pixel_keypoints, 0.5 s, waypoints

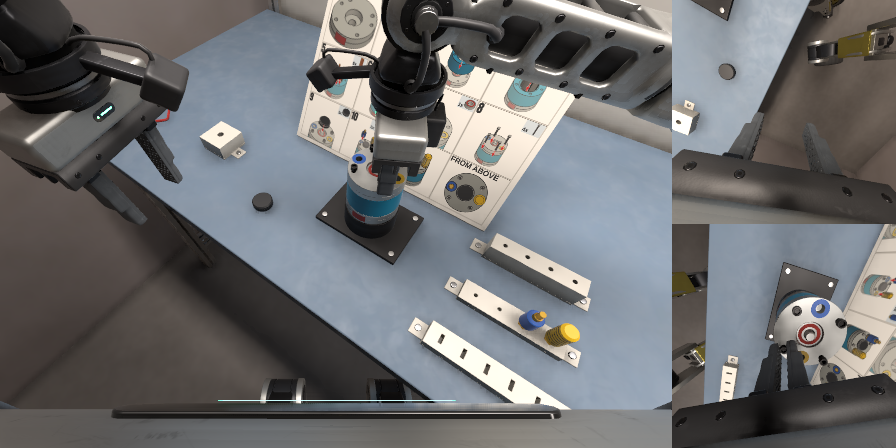R 66 -57 398, 0 54 84, 12 -84 54, 9. L -199 -35 322, 0 54 84, -36 78 -50, 50. Base. Head 0 57. Camera 447, 0 -54 -84

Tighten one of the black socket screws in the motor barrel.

R565316500546445504551425496 L232298500 B500500500 E500500
